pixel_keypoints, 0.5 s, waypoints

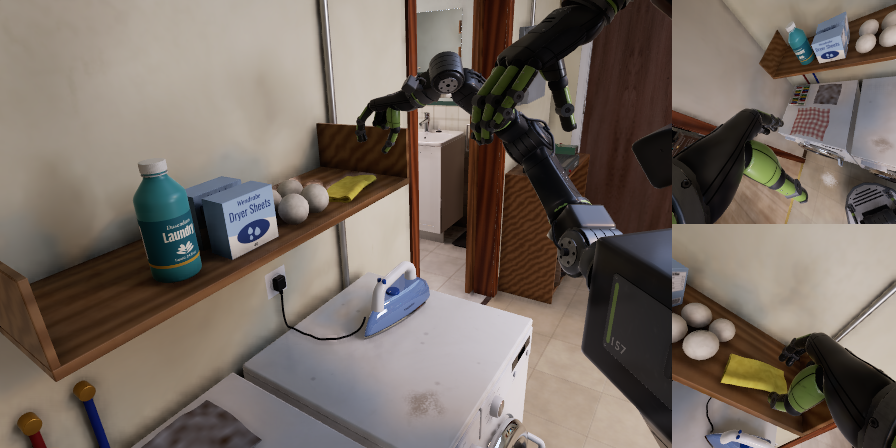R 88 -189 1061, -24 83 50, -76 -48 44, 50, tips 15 14 124, 23 79 125, 6 79 125, -10 40 66, -21 39 60. L 237 -122 578, 8 92 38, 99 -12 8, 96, tips 15 12 123, 21 -106 124, 4 -106 125, -13 -107 122, -28 -104 102. Camera 1644, -8 -92 -38

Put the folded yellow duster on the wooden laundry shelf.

R552301498550387497524366500t500500500i500500500m500501500r499500500l500499500 L694200500729347500642361500
